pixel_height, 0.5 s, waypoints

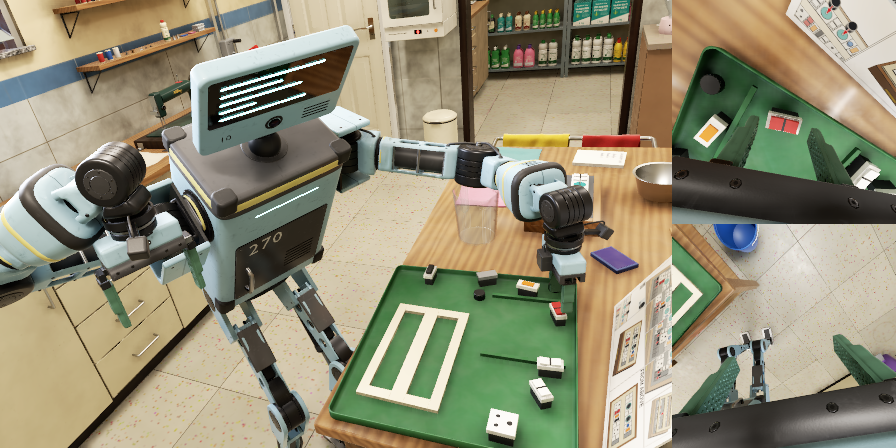R -335 420 612, 0 100 0, -78 0 -62, 110. L 353 689 823, 1 100 0, -5 0 -100, 58. Base. Camera 757, -8 48 88, 99 16 0

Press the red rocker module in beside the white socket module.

R162297337 L557306039499502500500 B500500500
